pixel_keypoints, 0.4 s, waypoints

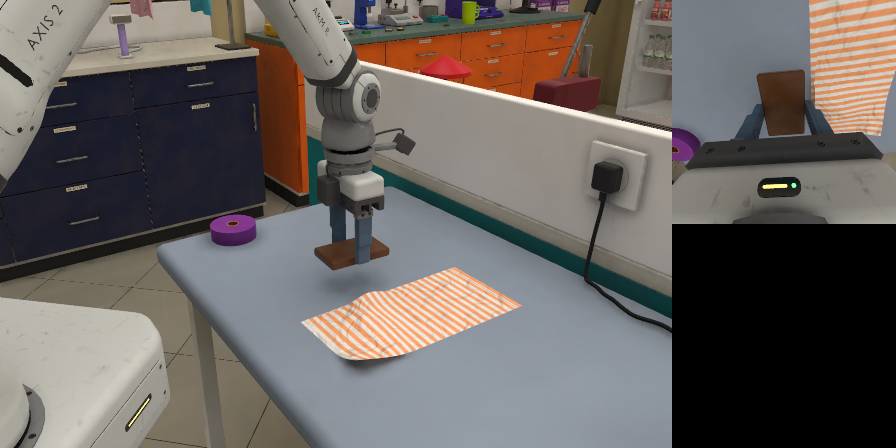R 21 32 906, 2 91 41, 48 35 -80, 58. Camera 464, -2 -91 -41

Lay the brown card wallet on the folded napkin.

R571431466556536465585564472
